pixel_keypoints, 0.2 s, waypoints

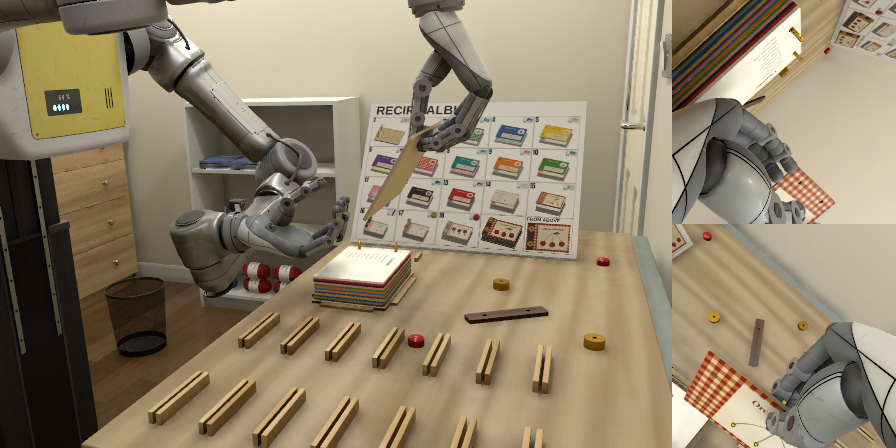R 110 -108 758, -44 80 40, 86 51 -8, 0, tips 17 41 134, 25 57 136, 6 57 134, -11 54 131. L -10 -42 918, 63 -64 -43, -73 -68 -5, 27, tips 15 -29 134, 25 -72 135, 7 -73 135, -11 -73 132. Base. Camera 1198, -4 -97 -25

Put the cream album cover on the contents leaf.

R629249572568357568580370570t501515495i498490496m500499499r500497498 L445532500482442500503471500t500499500i500500500 B500500500
